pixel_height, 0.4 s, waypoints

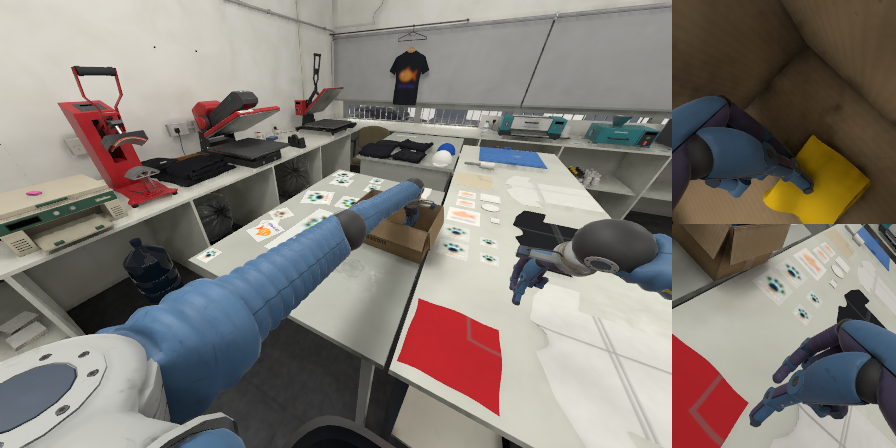R 439 446 370, -12 99 -4, 41 8 91, 17, tips 17 18 144, 15 67 142, 6 33 80, -9 31 70. L 330 622 858, -25 89 -38, -49 -46 -74, 0, tips 16 -27 145, 15 -44 143, 6 -36 76, -9 -36 58. Camera 648, -1 54 84, 100 1 0

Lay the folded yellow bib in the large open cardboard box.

R515292202500500500502t498497499i500500501m500501500r500500500 L406233028508500495518t499512500i499477499m500502504r500505511
